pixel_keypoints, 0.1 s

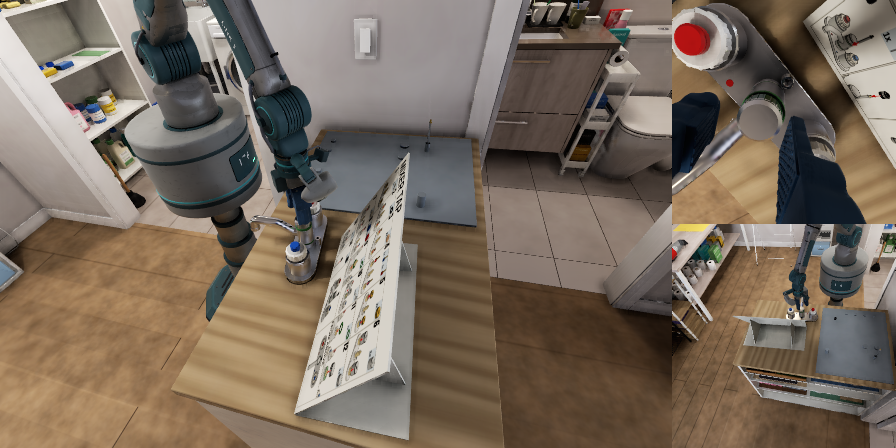R -73 -16 727, 7 71 70, 43 61 -66, 47. Base. Camera 615, -8 -71 -70

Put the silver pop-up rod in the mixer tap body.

R459420504465477492471493514 B500500500
